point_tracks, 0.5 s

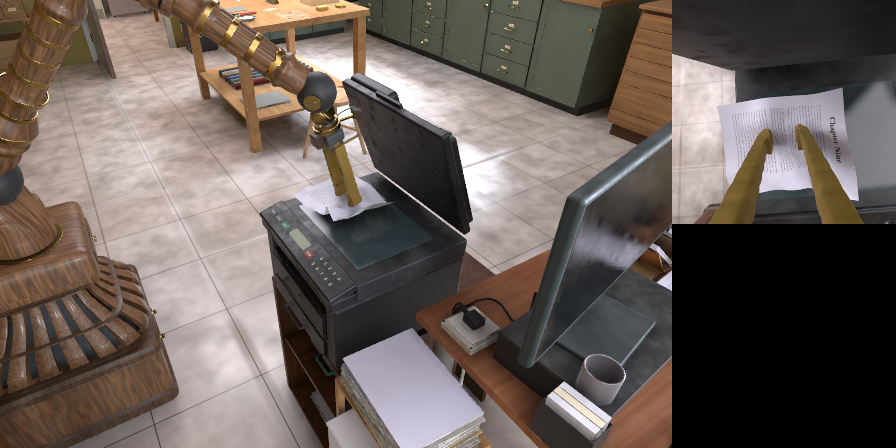R 32 -86 1324, 24 70 67, 53 49 -69, 46. Camera 1585, -3 -81 -59
0: (336.0, 158.5, 1.243)
1: (340.0, 187.1, 1.347)
2: (352.9, 197.6, 1.301)

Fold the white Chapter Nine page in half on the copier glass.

0: (336.1, 160.3, 1.247)
1: (340.1, 188.8, 1.350)
2: (352.9, 199.2, 1.305)
